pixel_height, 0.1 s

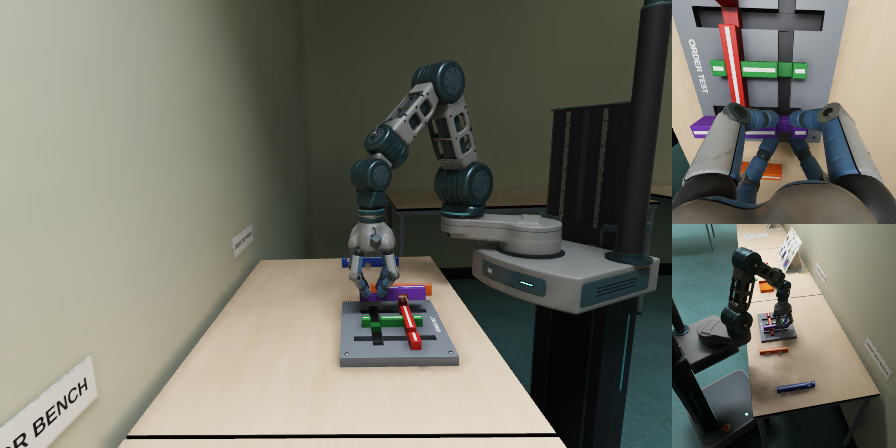R 75 331 880, 0 100 0, -70 0 71, 27, tips 0 -23 156, 23 0 156, 0 23 156, -24 0 157. Base. Camera 409, -1 20 98, 100 3 0

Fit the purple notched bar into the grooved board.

R372289073500503500485t500513494i481500491m499479490r522500489 B500500500
